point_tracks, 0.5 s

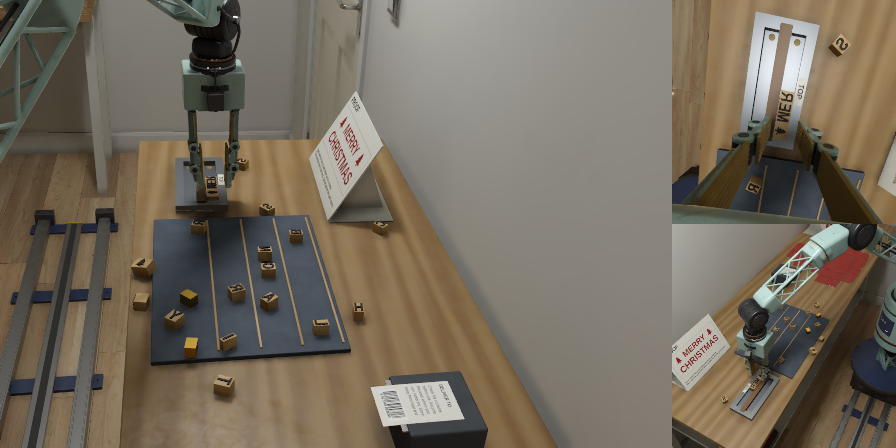R -258 -104 1630, -7 85 51, 97 -6 23, 45. Base. Camera 820, 7 -86 -51
0: (212.4, 121.5, 1.568)
1: (197.4, 174.5, 1.623)
2: (228.5, 173.2, 1.638)
base: (0.000, 0.000, 0.000)

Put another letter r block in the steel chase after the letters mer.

0: (220.7, 153.0, 1.440)
1: (204.0, 210.7, 1.490)
2: (237.2, 207.2, 1.511)
